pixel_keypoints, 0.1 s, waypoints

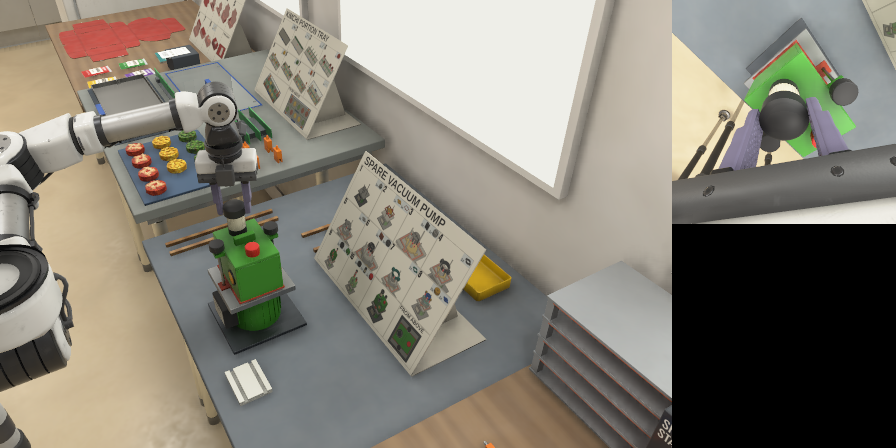R -205 -35 1186, 3 80 60, 100 -5 1, 45. Base. Camera 953, -3 -80 -60

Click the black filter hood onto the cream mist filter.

R389392498383471498412469498 B500500500
